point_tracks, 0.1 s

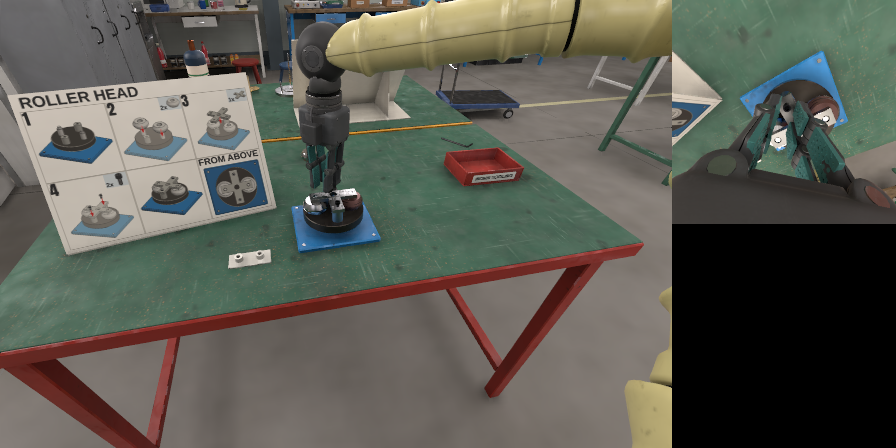R -22 -96 650, 0 77 64, 84 35 -42, 19. Camera 1264, 0 -77 -64
0: (323.3, 120.3, 0.573)
1: (316.9, 174.2, 0.658)
2: (332.3, 179.6, 0.642)

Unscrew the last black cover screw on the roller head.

0: (321.4, 119.6, 0.575)
1: (317.0, 172.4, 0.663)
2: (328.8, 179.9, 0.641)
